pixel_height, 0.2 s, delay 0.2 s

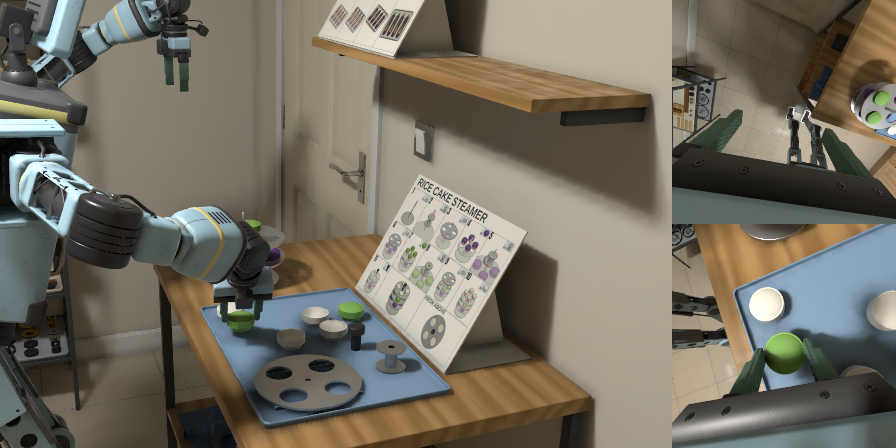R -173 675 1440, -10 87 49, 98 0 21, 53. L -409 321 2088, 0 100 0, 48 0 -88, 110. Base. Camera 725, 1 32 95, 100 -2 0

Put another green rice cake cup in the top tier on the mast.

R239300079500500500497 L176083403 B500500500
